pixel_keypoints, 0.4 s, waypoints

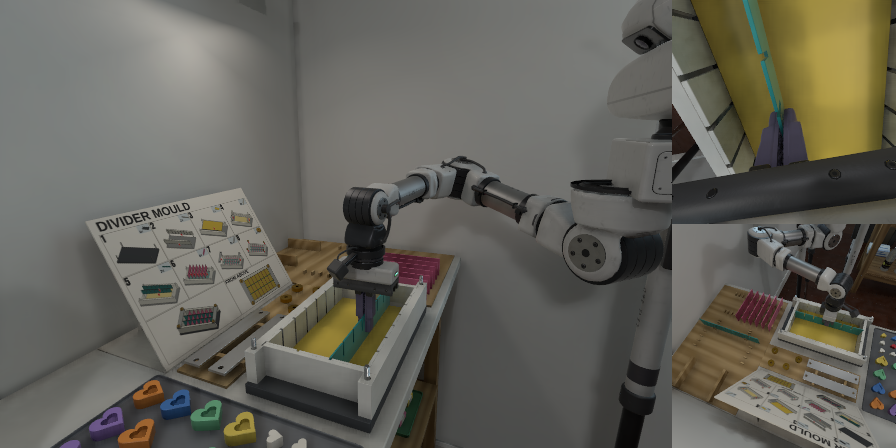R 56 187 690, 2 97 22, -91 -8 41, 2. Base. Camera 397, -3 -97 -24

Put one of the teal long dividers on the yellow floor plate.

R529559503532650506524647502 B501500500
